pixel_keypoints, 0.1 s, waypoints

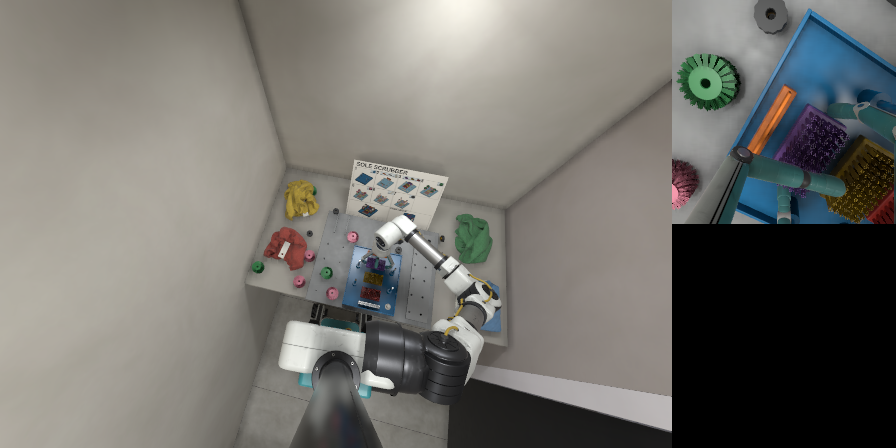R 190 162 1252, 0 40 91, -22 89 -39, 98, tips 0 53 154, 51 29 200, -47 27 200. Base. Camera 2031, 0 -40 -92

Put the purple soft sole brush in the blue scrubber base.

R543538500541530502537570499t500500500i506504500m491504500 B500500500
